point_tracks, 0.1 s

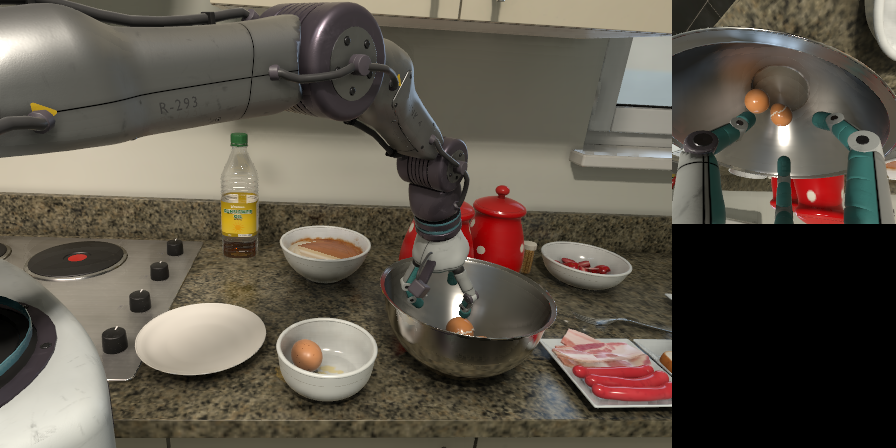R 160 106 701, 20 79 58, -53 -41 74, 62, tips 0 -38 124, 33 19 123, -32 18 123. Camera 458, 6 -94 -35
0: (437.8, 231.3, 0.631)
1: (464.2, 310.2, 0.670)
2: (425.1, 281.1, 0.731)
3: (0.000, -0.038, 0.124)
4: (0.033, 0.019, 0.123)
5: (-0.032, 0.018, 0.123)

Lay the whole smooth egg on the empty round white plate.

0: (437.5, 218.7, 0.627)
1: (458.7, 302.7, 0.661)
2: (425.9, 271.0, 0.726)
3: (0.000, -0.039, 0.124)
